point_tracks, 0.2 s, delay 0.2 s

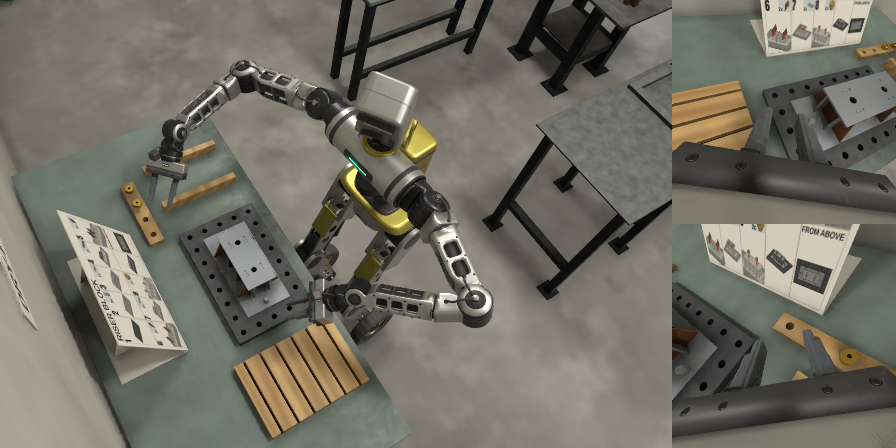R -524 -74 1805, -25 96 15, -97 -26 2, 47. L -122 230 1618, -86 27 44, -1 -87 50, 30. Base. Camera 1658, 12 -50 -86
0: (168.3, 159.2, 1.787)
1: (170.7, 201.0, 1.804)
2: (149.2, 195.4, 1.805)
10: (327.6, 299.2, 1.565)
11: (289.6, 300.1, 1.630)
12: (289.2, 317.5, 1.605)
base: (0.000, 0.000, 0.000)

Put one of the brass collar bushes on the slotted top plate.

0: (154.7, 153.1, 1.828)
1: (149.2, 193.7, 1.838)
2: (130.5, 184.5, 1.846)
10: (327.5, 299.3, 1.565)
11: (289.6, 300.2, 1.630)
12: (289.2, 317.5, 1.605)
